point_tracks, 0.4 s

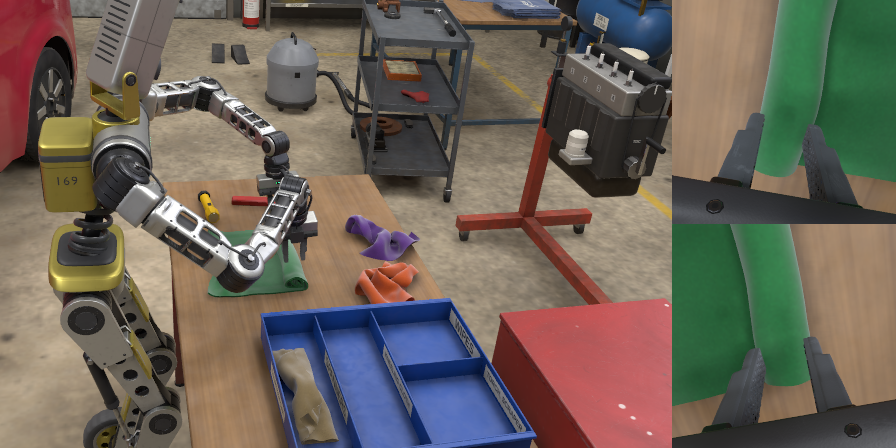R -107 81 1993, -3 79 62, 97 -12 20, 33. L -155 -22 2167, 3 92 39, -97 12 -20, 33. Base. Camera 1130, 7 -87 -49
0: (293.0, 217.5, 1.919)
1: (283.1, 256.1, 1.987)
2: (303.3, 253.4, 1.998)
10: (276.5, 174.1, 2.121)
11: (269.9, 216.1, 2.162)
12: (288.6, 213.9, 2.172)
base: (0.000, 0.000, 0.000)

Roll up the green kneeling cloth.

0: (311.9, 217.6, 1.932)
1: (289.3, 253.8, 1.989)
2: (310.6, 255.8, 2.007)
10: (293.7, 174.3, 2.135)
11: (275.6, 214.0, 2.164)
12: (295.4, 216.1, 2.182)
